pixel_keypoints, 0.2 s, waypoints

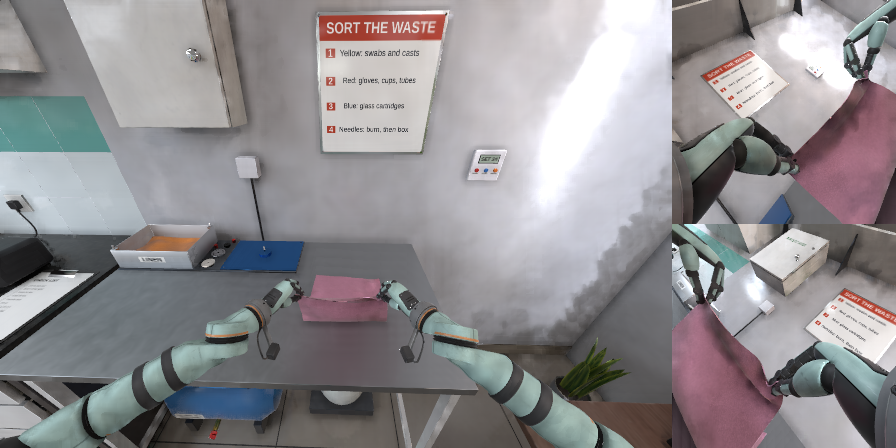R 122 190 592, -33 31 89, -34 -92 20, 0, tips 12 37 105, 20 41 105, 5 42 106. L -99 188 596, 36 32 88, -36 91 -19, 0, tips 13 -33 106, 17 -44 106, 3 -43 107. Base. Head 1 27. Camera 599, 0 -87 -50

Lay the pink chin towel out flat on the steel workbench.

R575647466546645474544634474t503522491i496487494m499492495 L433642467460643474463632474t502475490i499517492m500511494 B500499500 E501500
